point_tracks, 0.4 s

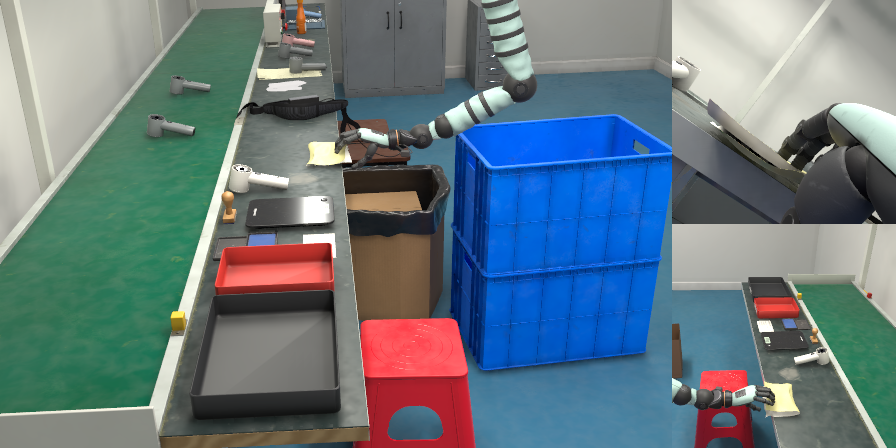R 33 -204 2340, -73 64 26, -69 -65 -32, 59, tips 15 10 124, 24 84 126, 5 84 125, -14 84 122, -36 85 110. Base. Camera 792, -4 -91 -42
0: (374.9, 130.3, 2.308)
1: (354.7, 165.3, 2.353)
2: (337.0, 147.6, 2.327)
3: (0.015, 0.010, 0.124)
4: (0.024, 0.084, 0.126)
5: (0.005, 0.084, 0.125)
6: (-0.014, 0.084, 0.122)
7: (-0.036, 0.085, 0.110)
base: (0.000, 0.000, 0.000)

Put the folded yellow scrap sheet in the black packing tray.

0: (374.4, 130.1, 2.308)
1: (354.1, 164.9, 2.352)
2: (336.6, 147.5, 2.327)
4: (0.024, 0.083, 0.126)
5: (0.005, 0.083, 0.125)
6: (-0.014, 0.083, 0.122)
